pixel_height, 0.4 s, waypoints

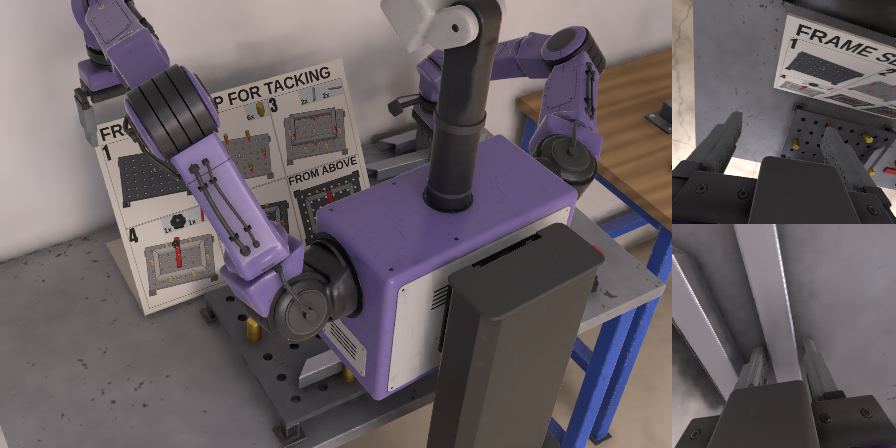R 241 1198 1588, 0 100 0, 42 0 -91, 44. L -314 850 1176, 0 100 0, 83 0 56, 94. Base. Camera 1226, 2 66 75, 100 -3 0

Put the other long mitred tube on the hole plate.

R427157016500500500500
